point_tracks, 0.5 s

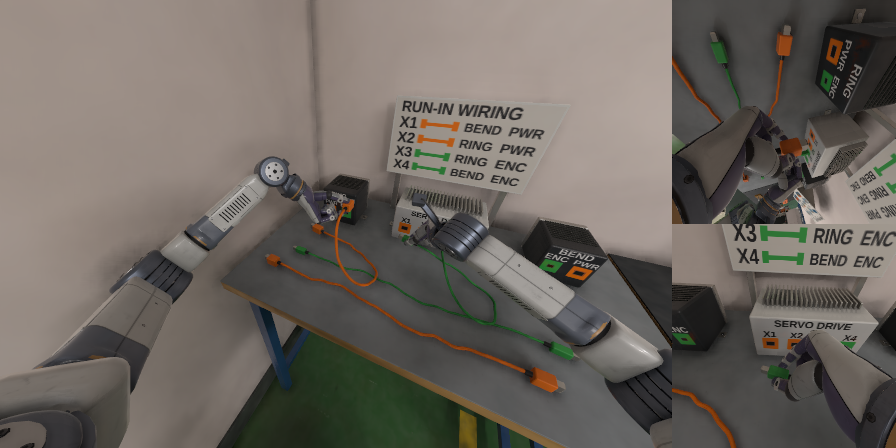R 216 44 644, -40 42 82, 65 -49 57, 5, tips 16 31 125, 16 59 126, 6 45 62, -10 43 56, -22 41 51. L 25 -52 644, 98 -3 18, 8 -81 -57, 7, tips 15 -32 124, 15 -64 125, 7 -45 63, -10 -43 56, -22 -42 51. Base. Head 16 36. Camera 497, 0 -81 -59
0: (443.1, 220.2, 0.547)
1: (408.1, 240.6, 0.637)
2: (412.1, 235.9, 0.652)
3: (0.016, 0.031, 0.125)
4: (0.016, 0.059, 0.126)
5: (0.006, 0.045, 0.062)
6: (-0.010, 0.043, 0.056)
7: (-0.022, 0.041, 0.051)
10: (301.4, 205.6, 0.621)
11: (344.1, 200.7, 0.636)
12: (343.1, 208.9, 0.651)
13: (0.015, -0.032, 0.124)
14: (0.015, -0.064, 0.125)
15: (0.007, -0.045, 0.063)
16: (-0.010, -0.043, 0.056)
17: (-0.022, -0.042, 0.051)
base: (0.000, 0.000, 0.000)
head: (0.281, 0.629)

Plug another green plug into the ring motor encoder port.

0: (459.8, 219.5, 0.519)
1: (415.9, 236.4, 0.606)
2: (419.7, 234.3, 0.618)
3: (0.017, 0.051, 0.118)
4: (0.019, 0.040, 0.118)
6: (-0.010, 0.043, 0.055)
7: (-0.021, 0.040, 0.051)
10: (301.4, 205.7, 0.621)
11: (343.9, 201.9, 0.637)
12: (343.2, 207.9, 0.649)
13: (0.020, -0.068, 0.106)
14: (0.022, -0.029, 0.107)
